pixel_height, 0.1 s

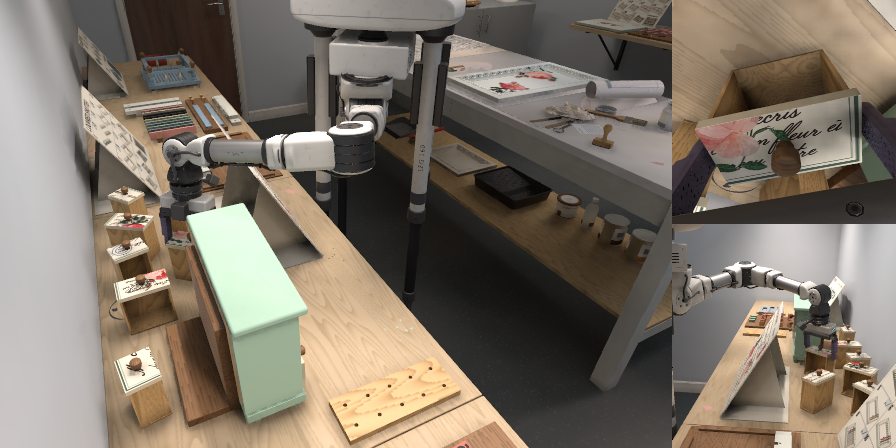R -334 624 861, -4 99 -16, 97 0 -24, 107. Base. Camera 718, 0 55 83, 100 0 0

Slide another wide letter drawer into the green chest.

R191243094500500500460 B500500500
